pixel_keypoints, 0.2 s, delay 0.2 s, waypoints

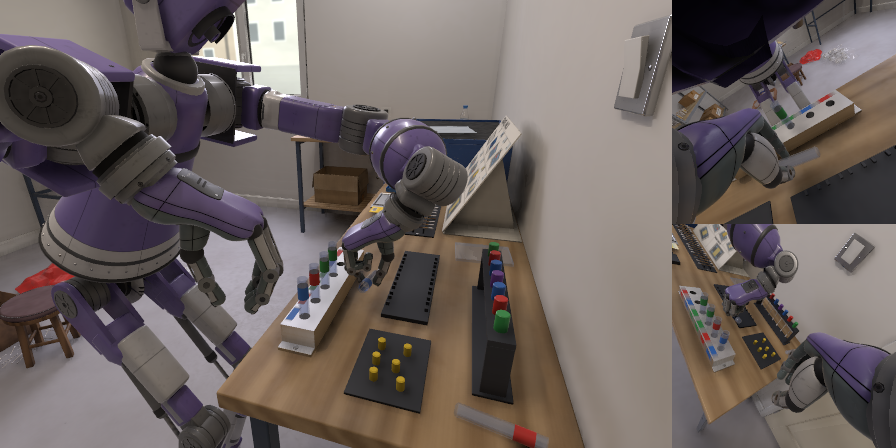R -106 70 385, 2 93 37, 98 -9 17, 19, tips 15 30 125, 21 64 125, 4 64 125, -12 64 122. L 57 95 652, 6 90 42, 96 7 -28, 4, tips 15 -32 124, 16 -58 126, 7 -44 70, -10 -40 62. Base. Camera 1190, -2 -93 -37

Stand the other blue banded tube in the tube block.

R382432501377601500419594501t500500500i500500500m500499500r500500500 L529445553533546498522545495t502486496i502514495m500500496r500499496 B500500500
